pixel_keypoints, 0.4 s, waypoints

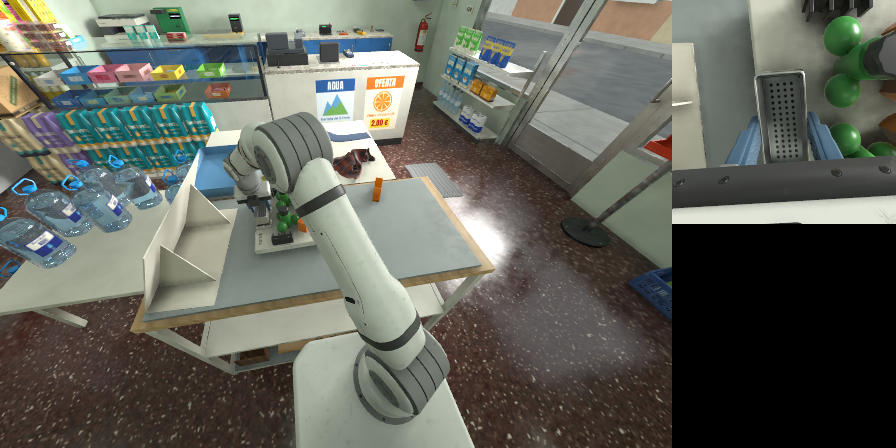R -279 -59 833, -3 48 88, 98 -16 12, 45. Base. Camera 678, 0 -67 -74

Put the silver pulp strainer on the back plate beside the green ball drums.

R412449503418478509431474503 B500500500
